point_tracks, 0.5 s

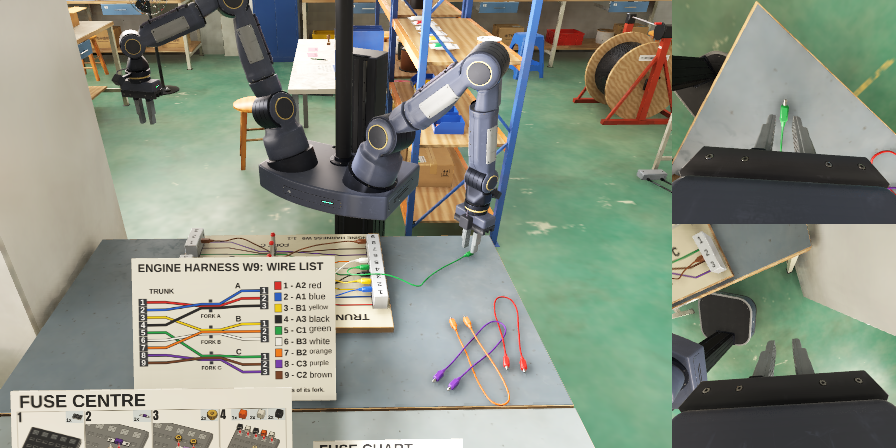R -578 -321 1570, 0 85 52, -97 -13 21, 23. L 393 64 1502, 0 85 53, 56 44 -70, 23. Base. Camera 878, 0 -85 -52
0: (138.7, 79.3, 1.508)
1: (153.0, 119.0, 1.565)
2: (140.4, 117.9, 1.575)
10: (474.9, 209.7, 1.438)
11: (474.5, 248.4, 1.486)
12: (463.5, 241.5, 1.517)
base: (0.000, 0.000, 0.000)

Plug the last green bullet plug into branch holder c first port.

0: (138.7, 79.4, 1.508)
1: (153.0, 119.0, 1.566)
2: (140.4, 117.9, 1.575)
10: (473.7, 216.5, 1.453)
11: (473.5, 254.7, 1.500)
12: (462.6, 247.8, 1.531)
